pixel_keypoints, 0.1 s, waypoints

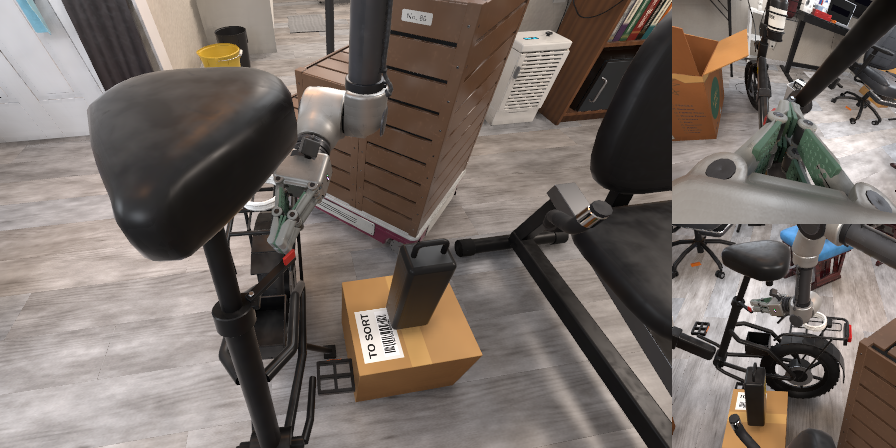R -82 24 461, -25 91 -34, -96 -20 18, 0. Camera 1010, -1 -67 -74

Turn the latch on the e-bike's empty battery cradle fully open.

R496450436474560432458553439
